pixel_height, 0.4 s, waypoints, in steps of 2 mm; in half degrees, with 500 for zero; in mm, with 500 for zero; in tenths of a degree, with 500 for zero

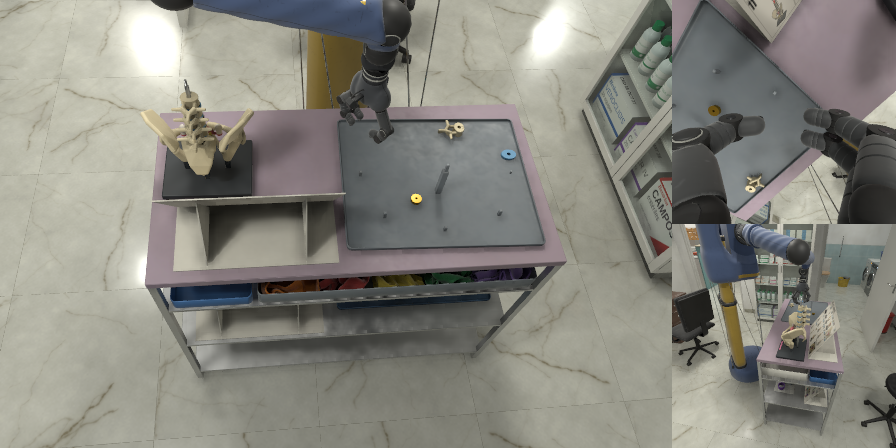R 141 1108 942, -4 100 -2, -67 -1 75, 44, tips 0 -34 159, 15 32 160, -15 32 160. Base. Camera 2159, 5 86 51, 100 -6 0

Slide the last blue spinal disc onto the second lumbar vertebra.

R399133505502447509501t500500501i500501500m500501500 B500500500
